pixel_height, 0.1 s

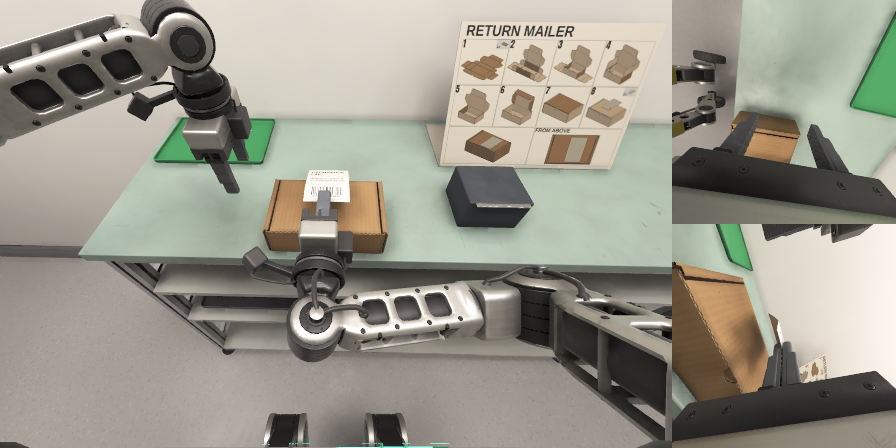R -19 322 306, 3 4 100, 0 -100 4, 0. L -174 311 368, 0 100 8, 2 -8 100, 69. Base. Head 0 52. Camera 444, 0 78 62, 100 0 0

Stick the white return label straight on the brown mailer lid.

R323208099500501500499 L267168130497501500467 B500500500 E501500
